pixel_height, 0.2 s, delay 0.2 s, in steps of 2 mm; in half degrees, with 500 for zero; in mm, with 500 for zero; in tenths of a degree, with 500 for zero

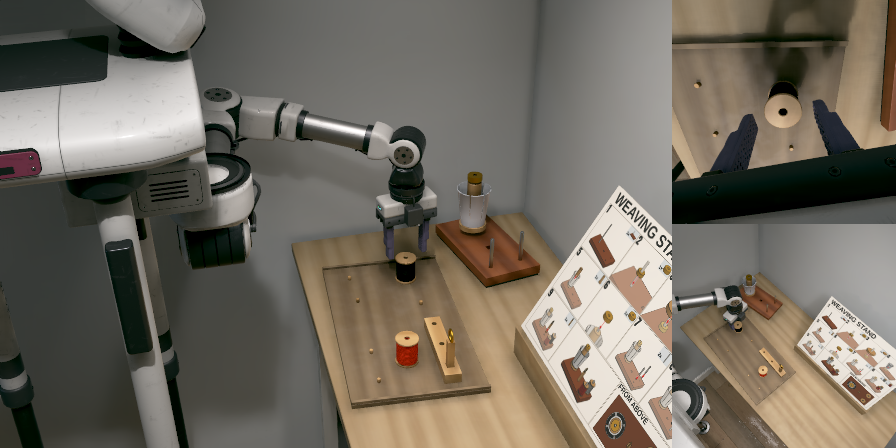R 105 935 1477, 0 100 0, 94 0 34, 60. Base. Camera 1857, -2 51 86, 100 4 0

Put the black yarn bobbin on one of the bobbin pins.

R405259447
